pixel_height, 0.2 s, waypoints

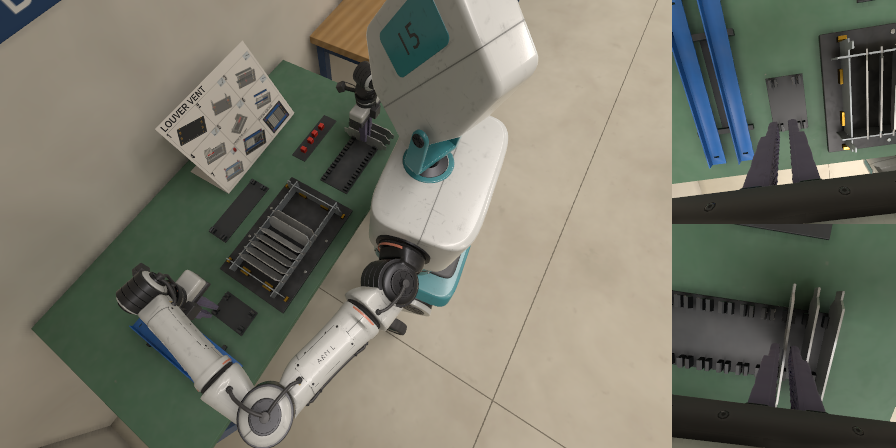R 42 887 713, 0 100 0, 55 0 84, 13. L -384 775 94, 0 100 0, 54 0 84, 13. Base. Camera 929, -7 92 38, 100 7 0

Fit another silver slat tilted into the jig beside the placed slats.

R364135042500500500487 L208309154 B500500500
